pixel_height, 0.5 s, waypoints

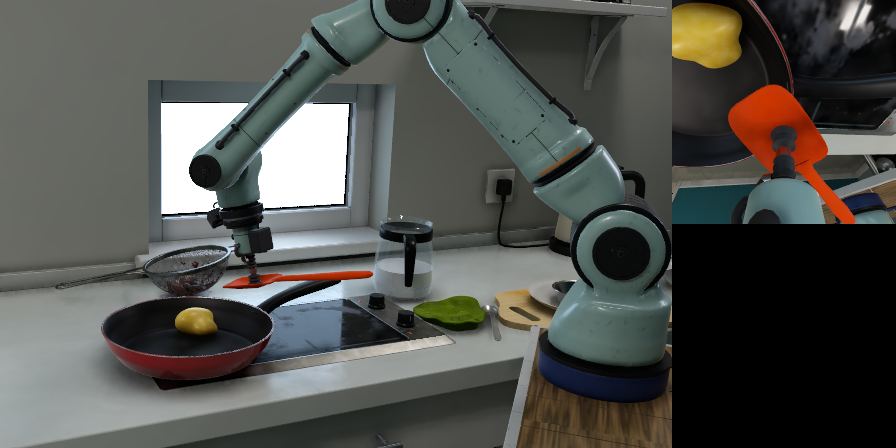R -109 392 1215, 21 98 -6, 62 -9 78, 0. Camera 497, 1 23 97, 100 -5 0

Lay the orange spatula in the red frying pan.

R182301086497477497500
